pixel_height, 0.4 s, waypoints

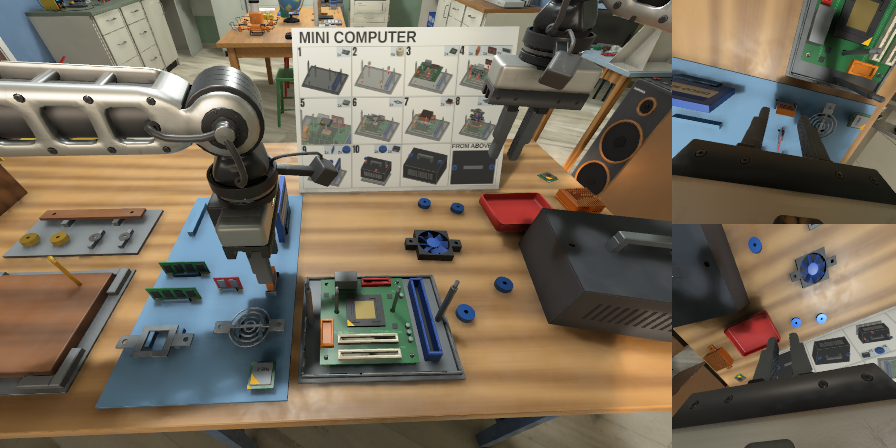R 256 223 386, 0 100 0, -98 0 17, 17. L -95 314 246, 0 100 0, 4 0 -100, 40. Base. Head -6 45. Camera 370, 0 70 71, 100 0 0

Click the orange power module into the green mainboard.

R504149148 L269273027
